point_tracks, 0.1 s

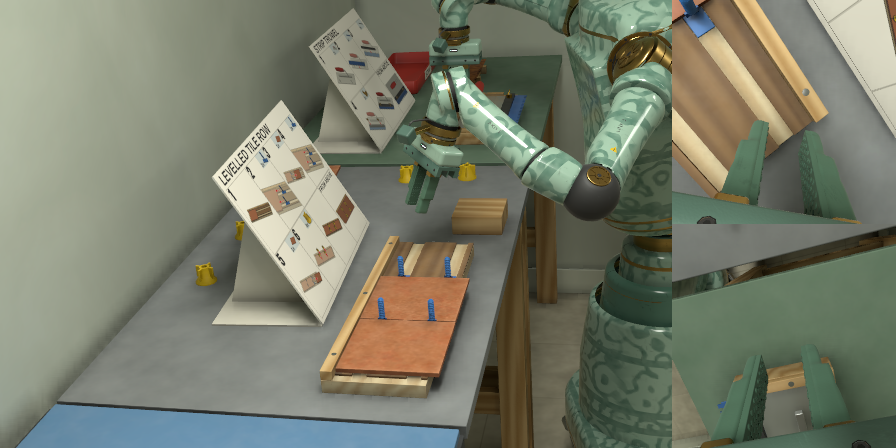R 274 -292 2351, 10 92 38, -96 -1 28, 26. L 144 -39 1851, -25 89 38, -46 -46 76, 24. Base. Camera 799, -10 -92 -38
0: (453.9, 40.7, 2.306)
1: (466.9, 93.1, 2.345)
2: (446.6, 93.5, 2.357)
10: (436.1, 138.9, 1.805)
11: (410.0, 195.7, 1.868)
12: (422.9, 206.7, 1.834)
base: (0.000, 0.000, 0.000)

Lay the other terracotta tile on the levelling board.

0: (453.8, 40.8, 2.306)
1: (466.9, 93.1, 2.345)
2: (446.5, 93.6, 2.358)
10: (434.9, 133.4, 1.830)
11: (406.7, 188.2, 1.893)
12: (416.1, 199.3, 1.857)
